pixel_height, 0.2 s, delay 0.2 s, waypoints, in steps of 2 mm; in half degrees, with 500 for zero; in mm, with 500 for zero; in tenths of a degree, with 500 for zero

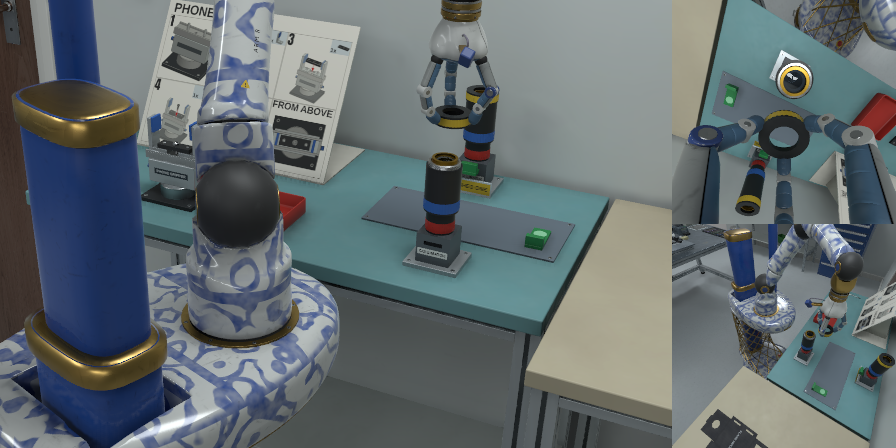R 193 533 1447, 0 100 0, -87 0 48, 52, tips 0 -34 146, 29 17 146, -30 17 146. Base. Camera 1619, 1 45 89, 100 -2 0

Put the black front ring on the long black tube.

R447123543499498501486t500511496i486493496m513491496 B500500500
